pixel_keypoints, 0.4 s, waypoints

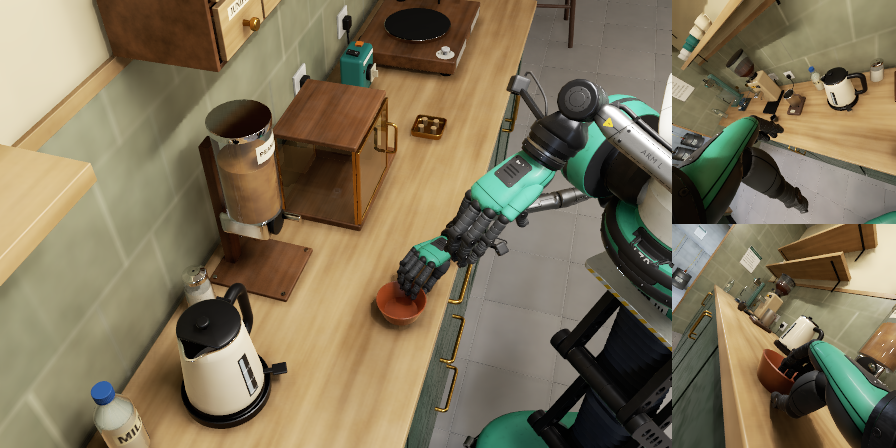R 181 153 1482, -44 87 23, -59 -9 -80, 28, tips 15 25 124, 21 68 125, 4 68 125, -12 69 122, -27 71 109. L 213 14 937, 5 72 70, 90 -33 28, 96, tips 15 12 123, 21 -106 124, 4 -106 125, -13 -107 122, -28 -104 102. Camera 1181, -5 -71 -70

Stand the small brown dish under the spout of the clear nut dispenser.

R605531500583601496577601504t500508500i500491500m500492500r500490500l500492500 L660415500
